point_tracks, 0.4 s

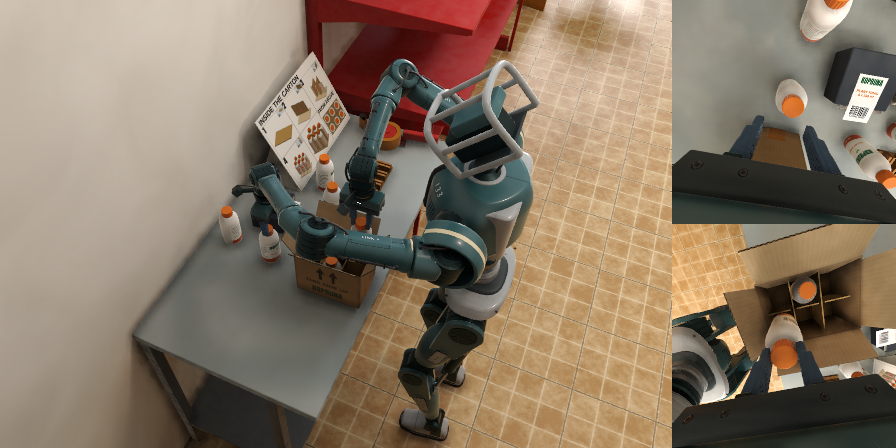R 69 -5 1658, 1 63 78, -92 -29 25, 33. L -192 1 1784, 1 63 78, 39 -72 58, 55. Base. Camera 2432, -1 -63 -78
0: (361.2, 191.8, 1.565)
1: (369.4, 224.1, 1.651)
2: (351.3, 218.4, 1.665)
10: (265.7, 196.4, 1.691)
11: (275.3, 214.3, 1.806)
12: (263.9, 232.6, 1.763)
base: (0.000, 0.000, 0.000)

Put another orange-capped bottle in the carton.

0: (363.2, 193.4, 1.572)
1: (367.5, 224.3, 1.661)
2: (356.9, 221.0, 1.669)
10: (264.7, 196.6, 1.697)
11: (274.3, 214.5, 1.812)
12: (263.0, 232.7, 1.769)
